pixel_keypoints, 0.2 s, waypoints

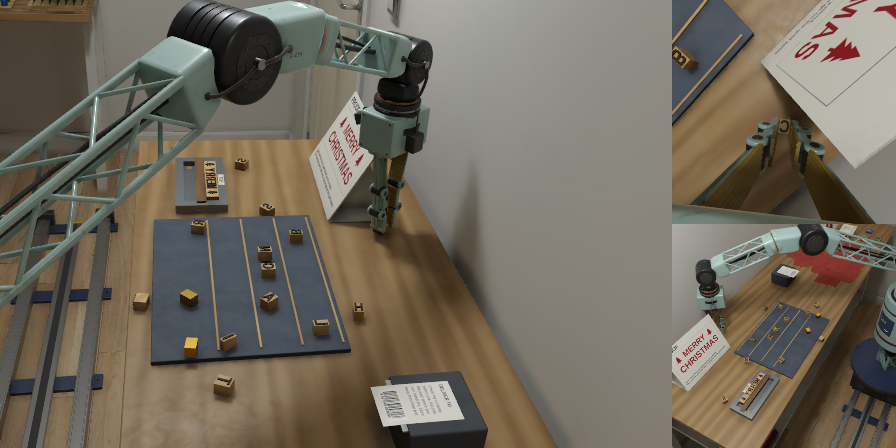R 98 -13 1583, -7 86 50, 66 -34 67, 17. Base. Camera 820, 7 -86 -51

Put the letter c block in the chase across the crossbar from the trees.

R552411499542493501551485498 B500500500
